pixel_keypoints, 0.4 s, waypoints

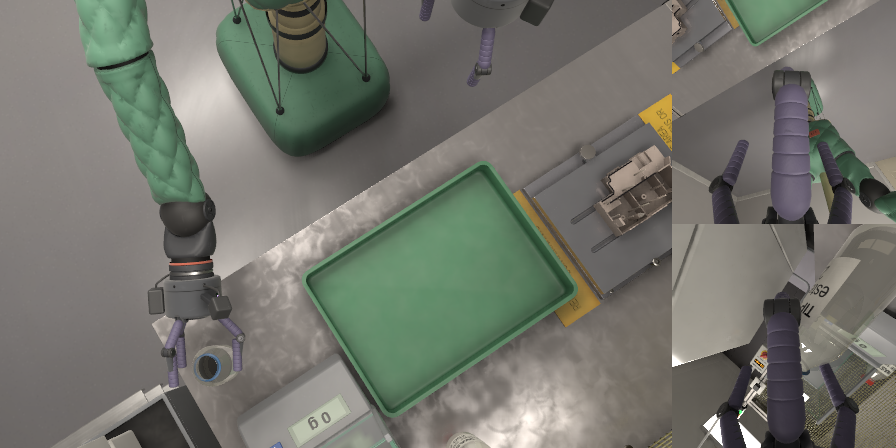R -204 224 856, 6 100 3, 36 -5 93, 102. L 159 -226 698, 0 18 98, -84 53 -10, 102. Camera 1007, 0 -19 -98

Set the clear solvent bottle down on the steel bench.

R364607556345738556391705554 L656138500588258500670184500
